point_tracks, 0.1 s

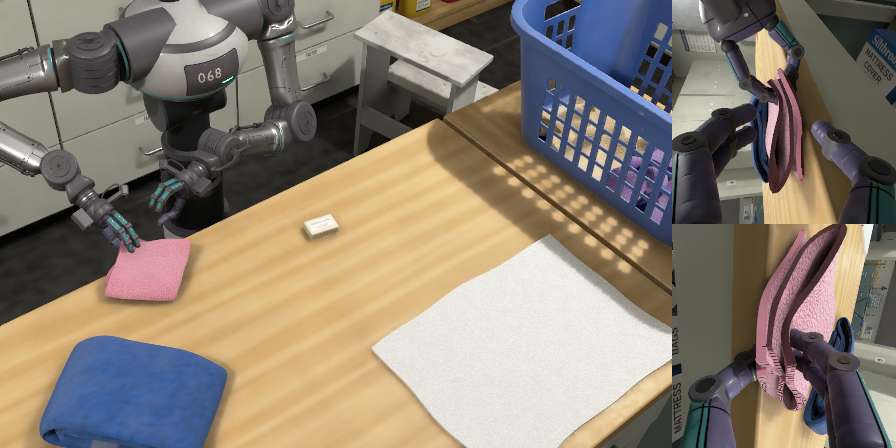R -346 37 1423, 68 74 0, 47 -43 -77, 7, tips 0 -13 97, 8 5 98, -8 6 99. L -305 -20 1468, -55 70 -47, 5 58 81, 32, tips 0 22 96, 8 -21 97, -8 -21 97. Camera 1076, 5 -70 -71
0: (81.0, 192.3, 1.422)
1: (127.0, 248.2, 1.433)
2: (131.5, 241.7, 1.412)
3: (0.000, -0.013, 0.097)
4: (0.008, 0.005, 0.098)
5: (-0.008, 0.006, 0.099)
10: (201.7, 165.5, 1.524)
11: (162.1, 220.3, 1.490)
12: (155.6, 202.5, 1.447)
13: (0.000, 0.022, 0.096)
14: (0.008, -0.021, 0.097)
15: (-0.008, -0.021, 0.097)

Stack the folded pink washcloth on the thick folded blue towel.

0: (79.2, 192.9, 1.423)
1: (127.4, 246.1, 1.426)
2: (130.1, 240.8, 1.410)
3: (0.000, 0.012, 0.082)
4: (0.008, -0.015, 0.086)
5: (-0.008, -0.017, 0.085)
10: (207.4, 161.9, 1.524)
11: (167.5, 216.6, 1.492)
12: (160.7, 198.7, 1.449)
13: (0.000, 0.023, 0.096)
